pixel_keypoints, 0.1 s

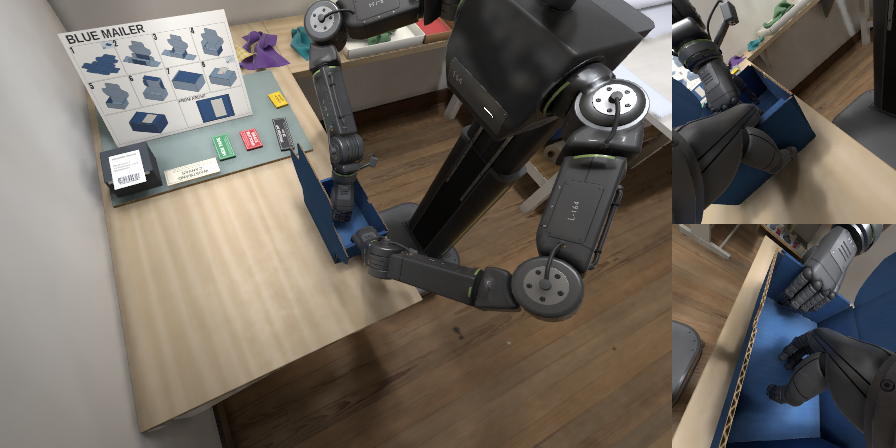R 23 -42 939, -10 29 95, 2 96 -29, 34, tips 13 17 104, 18 66 105, 3 61 105, -11 62 102, -23 63 92. L 92 63 889, 2 42 91, 29 87 -41, 3, tips 17 -34 102, 17 -50 105, 4 -49 104, -10 -47 101, -23 -48 92. Base. Camera 1597, 9 -48 -87

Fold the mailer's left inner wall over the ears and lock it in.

R511455502506467501506489504t501499501i499498500m500499500r500500500 L534508504532537505531530501t500478488i500514494m499504498r500502499l500500500 B541477499
